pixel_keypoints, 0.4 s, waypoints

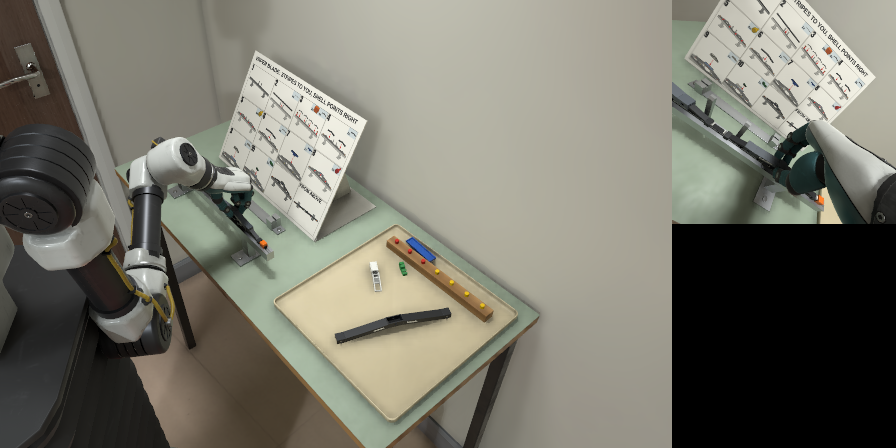R -219 -32 1220, 3 72 69, 74 -48 47, 8, tips 15 35 125, 24 59 125, 7 58 126, -10 43 56, -21 39 53. Base. Camera 916, 0 -73 -68

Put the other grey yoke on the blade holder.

R389411500390484497406470503t500492500i500508500m500509500r500498503l500501501
